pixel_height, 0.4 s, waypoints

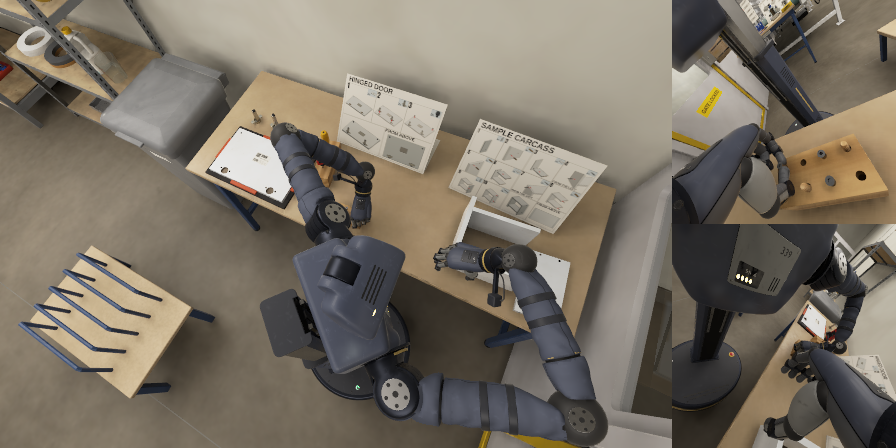R 225 976 264, 0 100 0, -91 0 42, 68, tips 15 5 124, 21 88 125, 4 88 125, -13 88 122, -28 90 109. L -55 1239 553, -1 100 -5, 20 5 98, 0, tips 18 -37 105, 19 -55 108, 7 -44 66, -10 -41 59, -21 -41 53. Base. Camera 1282, -10 91 40, 99 11 0

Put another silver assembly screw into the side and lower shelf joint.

R453271305500500500501t500500500i500501500m500500500r500500500l500500500 L357219053t500499500i501502499m500501502r500499501l501500500 B500500500
